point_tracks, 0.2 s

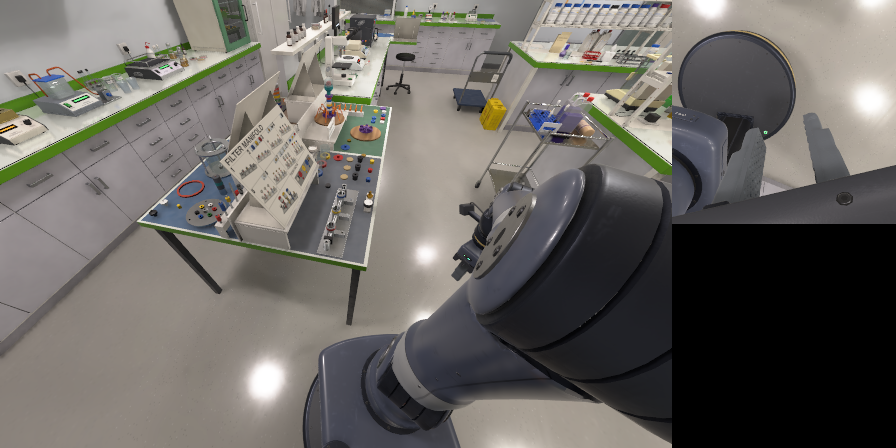R 315 117 555, 0 66 75, 85 -39 34, 34. Base. Head -6 49. Camera 751, 0 -66 -75
0: (487.1, 241.1, 0.464)
1: (455.0, 275.2, 0.546)
2: (469.3, 265.1, 0.564)
base: (0.000, 0.000, 0.000)
head: (-0.106, 0.855)

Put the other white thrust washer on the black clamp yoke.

0: (487.3, 241.1, 0.465)
1: (455.1, 275.2, 0.545)
2: (469.5, 265.1, 0.564)
base: (0.004, -0.049, 0.114)
